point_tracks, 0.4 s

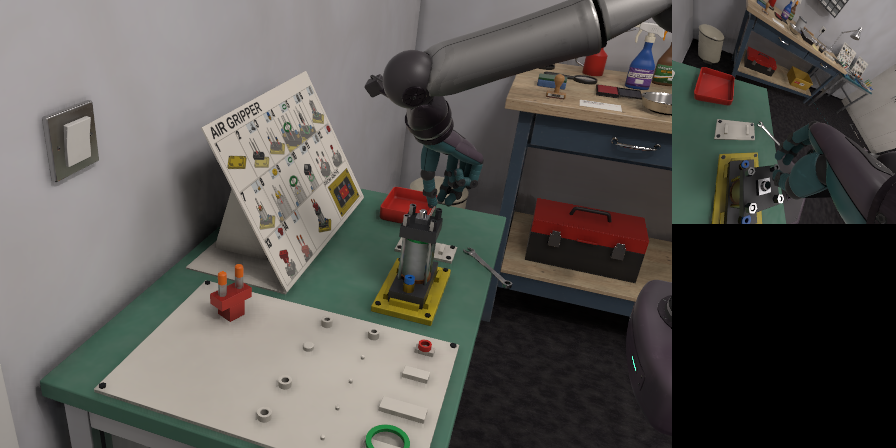R 166 -42 1025, -8 88 46, 80 -22 56, 13, tips 15 33 124, 23 61 126, 6 61 125, -10 40 66, -21 40 59. Base. Camera 588, 6 -89 -46
0: (450.5, 125.2, 0.970)
1: (431.0, 198.7, 1.016)
2: (445.6, 194.5, 1.034)
3: (0.015, 0.033, 0.124)
4: (0.023, 0.061, 0.126)
5: (0.006, 0.061, 0.125)
6: (-0.010, 0.040, 0.066)
7: (-0.021, 0.040, 0.059)
base: (0.000, 0.000, 0.000)

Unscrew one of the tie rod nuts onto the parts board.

0: (447.9, 136.1, 0.978)
1: (427.3, 205.6, 1.034)
2: (447.9, 207.3, 1.032)
5: (0.007, 0.061, 0.125)
